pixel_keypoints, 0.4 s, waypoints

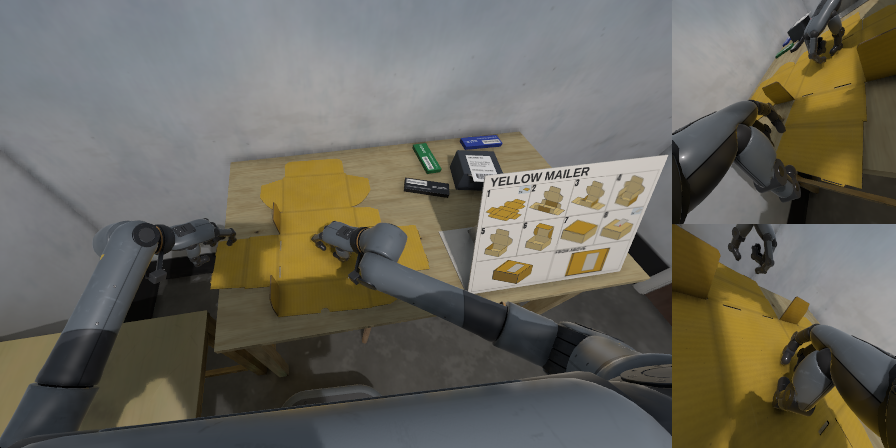R -16 74 757, -16 46 87, -76 -62 19, 9, tips 17 28 106, 26 64 109, 6 44 75, -13 40 67. L -307 69 722, 11 49 86, -69 66 -29, 33, tips 17 -12 111, 27 -80 111, 6 -44 75, -13 -40 67. Base. Head -6 54. Camera 663, 0 -58 -81

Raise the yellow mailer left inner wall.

R500515516498548513488536515t500500502i500500500m500500500r500500499 L357510529374552525389531525t500500500i501500500m500500500r500500500 B500500500
